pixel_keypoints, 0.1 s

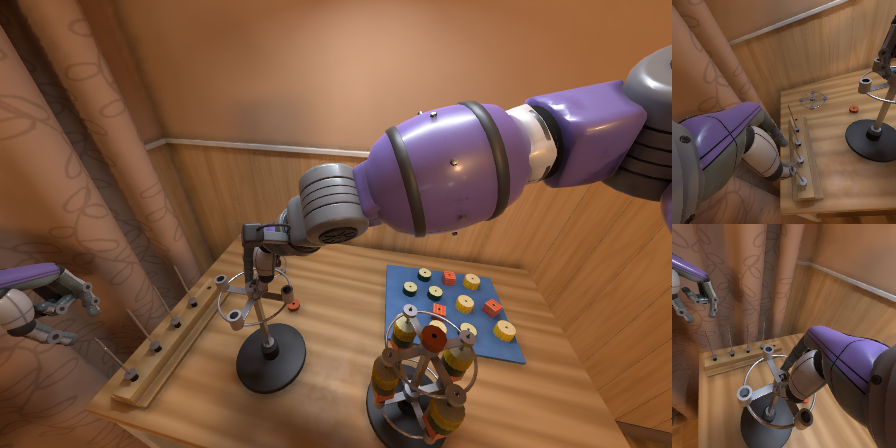R -134 99 398, -31 87 38, -56 -49 67, 9, tips 15 30 124, 15 64 125, 7 45 63, -10 43 56. L -376 144 358, 26 79 55, 6 56 -83, 17, tips 15 -25 125, 16 -69 125, 6 -44 74, -10 -40 66. Base. Camera 533, 0 -82 -57

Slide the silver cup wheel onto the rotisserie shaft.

R432495505419597512415585497t502529488i506470486m500500500r499500500 L160560501232664495254627506t500500500i500500500m500500500r500500500 B500500500
